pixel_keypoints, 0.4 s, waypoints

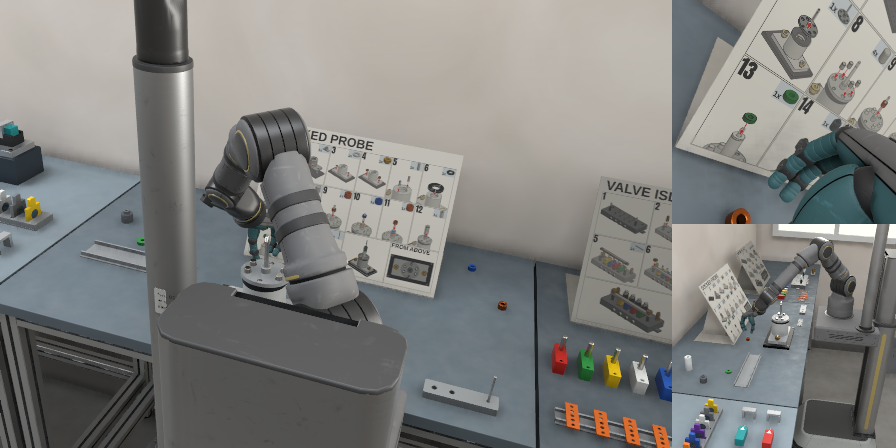R -146 60 1291, -9 87 49, 71 -28 64, 30, tips 13 18 105, 20 60 105, 5 60 105. Base. Camera 1592, 9 -87 -48

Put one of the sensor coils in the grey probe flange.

R430490517417571514438559517t500500500i500499499m500500500
